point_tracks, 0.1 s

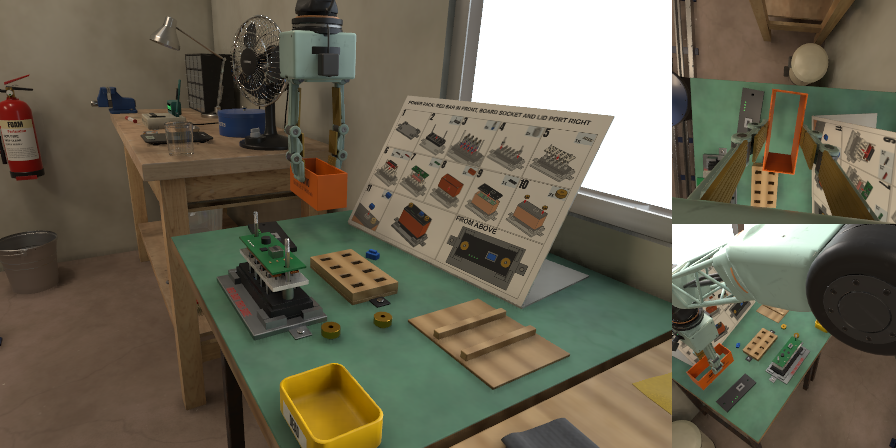R -37 -112 865, -2 94 34, 91 -13 40, 59. Camera 325, 2 -94 -34
0: (316.1, 101.9, 0.824)
1: (296.9, 167.1, 0.849)
2: (334.3, 164.0, 0.880)

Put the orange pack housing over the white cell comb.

0: (313.1, 89.2, 0.792)
1: (294.9, 157.0, 0.818)
2: (329.9, 154.7, 0.846)
